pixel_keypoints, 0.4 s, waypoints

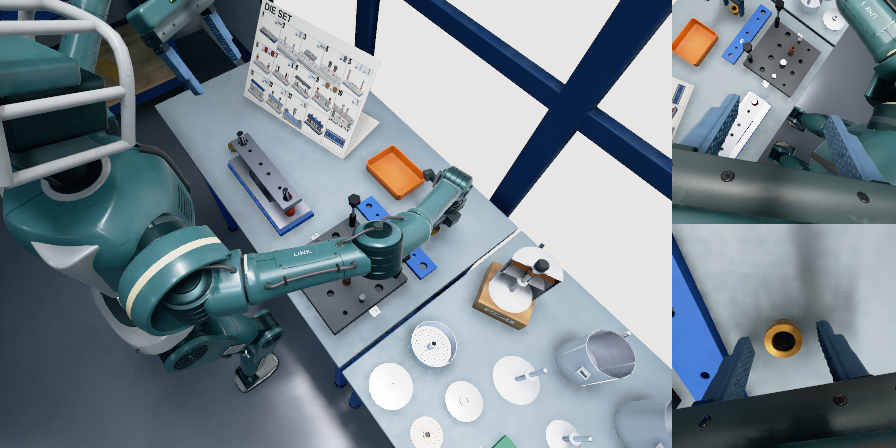R 263 7 1055, 0 47 88, 80 -53 28, 61. L -192 -244 622, 45 64 63, -51 76 -41, 82. Base. Camera 1808, 1 -48 -88

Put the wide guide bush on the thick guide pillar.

R607468500591509505602497495 B500500500
